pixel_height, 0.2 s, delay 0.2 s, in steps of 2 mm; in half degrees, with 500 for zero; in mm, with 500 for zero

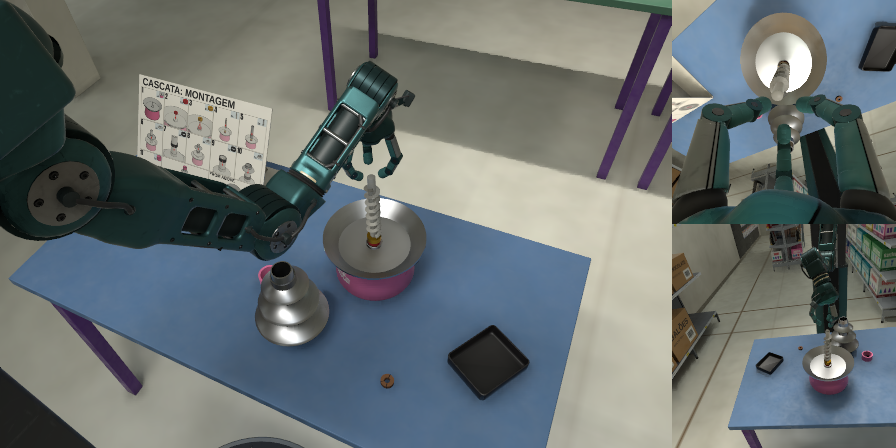R 15 722 766, 0 100 0, 8 0 -100, 35, tips 0 -26 152, 22 13 152, -22 13 152. Camera 1781, -5 75 65, 100 7 0

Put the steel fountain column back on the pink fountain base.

R336179540499508500521t500488500i511506500m491505500
